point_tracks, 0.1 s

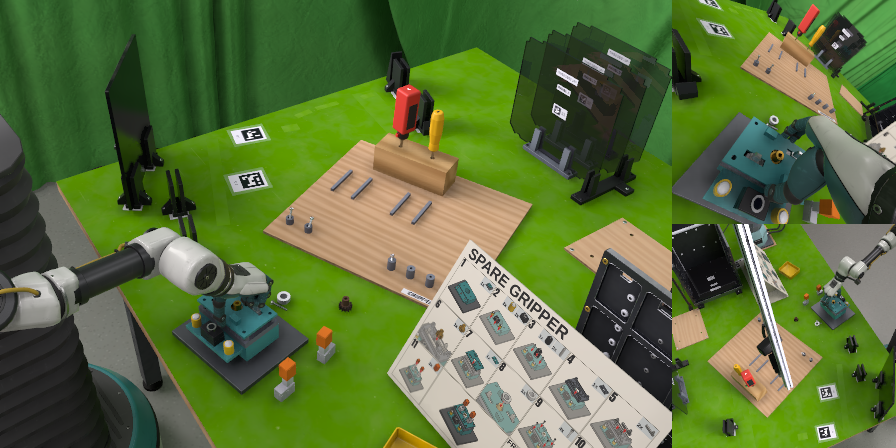R -173 154 1329, -5 74 67, 69 -47 56, 71, tips 15 4 124, 23 90 125, 6 90 125, -10 43 55, -21 42 51. Base. Camera 1088, 3 -75 -66
0: (236.9, 261.2, 1.248)
1: (220.3, 321.0, 1.303)
2: (258.3, 294.4, 1.354)
3: (0.015, 0.004, 0.124)
4: (0.023, 0.090, 0.125)
5: (0.006, 0.090, 0.125)
6: (-0.010, 0.043, 0.055)
7: (-0.021, 0.042, 0.051)
base: (0.000, 0.000, 0.000)

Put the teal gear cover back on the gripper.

0: (236.9, 261.0, 1.248)
1: (220.2, 320.6, 1.304)
2: (257.9, 294.4, 1.355)
3: (0.015, 0.003, 0.124)
4: (0.023, 0.091, 0.126)
6: (-0.010, 0.043, 0.056)
7: (-0.021, 0.041, 0.052)
